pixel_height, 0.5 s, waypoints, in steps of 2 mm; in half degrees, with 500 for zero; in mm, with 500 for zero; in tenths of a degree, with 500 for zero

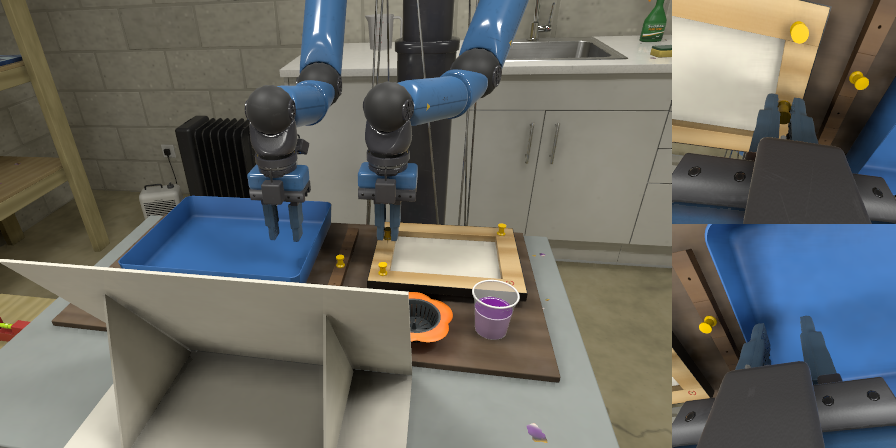R -115 426 729, 0 100 0, -98 0 20, 33. L 68 429 717, 0 100 0, -98 0 20, 14. Base. Camera 1297, -3 49 87, 100 6 0

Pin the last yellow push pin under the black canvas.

R337239431500500500500 L464249433500500500486 B500500500
